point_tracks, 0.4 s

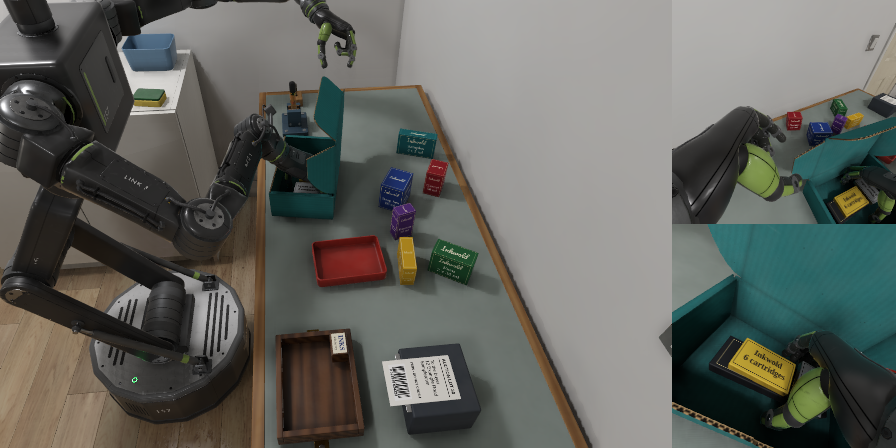R -71 -102 1169, 4 56 83, 100 4 -7, 80, tips 15 -1 124, 21 94 125, 4 95 125, -12 94 122, -28 95 107. L 3 -408 1152, -4 100 4, -98 -4 21, 32, tips 15 -15 124, 15 -79 125, 6 -43 74, -10 -41 66, -21 -39 60. Base. Camera 789, 1 -69 -72
0: (302.7, 151.0, 1.070)
1: (287.9, 182.7, 1.173)
2: (326.7, 184.0, 1.166)
3: (0.015, -0.001, 0.124)
4: (0.021, 0.094, 0.125)
5: (0.004, 0.095, 0.125)
6: (-0.012, 0.094, 0.122)
7: (-0.028, 0.095, 0.107)
10: (338.1, 13.2, 1.147)
11: (326.4, 61.9, 1.158)
12: (346.4, 61.3, 1.147)
13: (0.015, -0.015, 0.124)
14: (0.015, -0.079, 0.125)
15: (0.006, -0.043, 0.074)
16: (-0.010, -0.041, 0.066)
17: (-0.021, -0.039, 0.060)
base: (0.000, 0.000, 0.000)

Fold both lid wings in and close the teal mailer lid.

0: (302.1, 152.7, 1.074)
1: (288.0, 184.3, 1.176)
2: (325.6, 185.5, 1.169)
3: (0.016, 0.001, 0.125)
5: (0.004, 0.093, 0.125)
10: (360.1, 32.1, 1.179)
11: (343.7, 76.9, 1.180)
12: (363.9, 78.7, 1.173)
13: (0.015, -0.014, 0.124)
14: (0.015, -0.080, 0.125)
15: (0.007, -0.043, 0.074)
